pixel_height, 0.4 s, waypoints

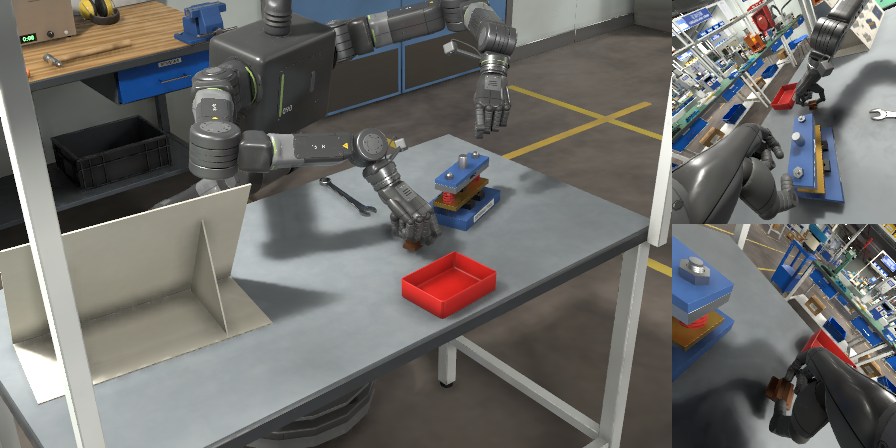R 127 893 1561, 0 100 0, 81 0 -58, 14, tips 17 25 107, 18 66 108, 7 43 67, -10 40 60, -21 40 54. L 285 759 1790, -13 99 -7, 11 8 99, 13, tips 17 -27 106, 17 -66 108, 6 -43 74, -10 -40 66, -21 -39 60. Base. Camera 909, -2 47 88, 100 4 0

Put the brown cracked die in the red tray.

R421233060501475500486t501509496i502489495m500501497r500501498l500501497 L478134151495431519501t500500500m500499499r500500500l500500499 B500500500
